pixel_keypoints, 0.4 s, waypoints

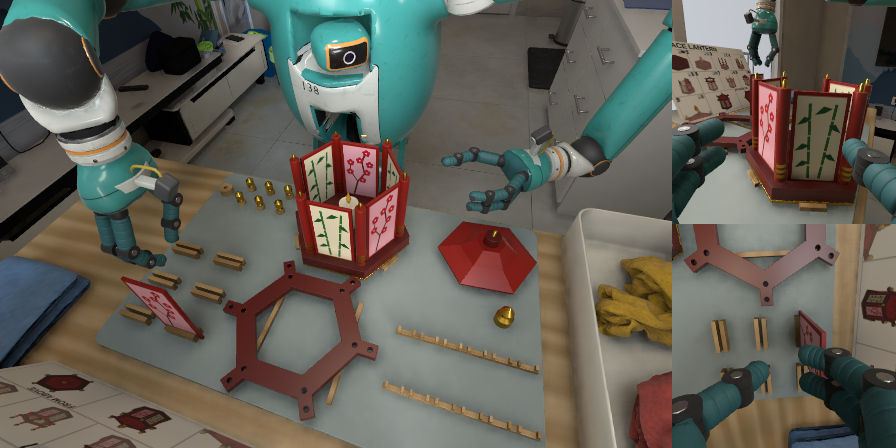R -238 27 465, 5 71 70, -33 67 -66, 22, tips 0 -20 145, 12 19 147, -12 19 146. L 220 -77 596, -98 18 -8, -19 -72 67, 89, tips 0 54 145, 12 -53 146, -12 -53 147. Base. Camera 1340, -7 -67 -74

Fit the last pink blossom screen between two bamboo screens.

R259488524317565520292604515t500500500i500500500m500499500 L689415500611404503640466497t500500500i500499500m500499500 B500500500
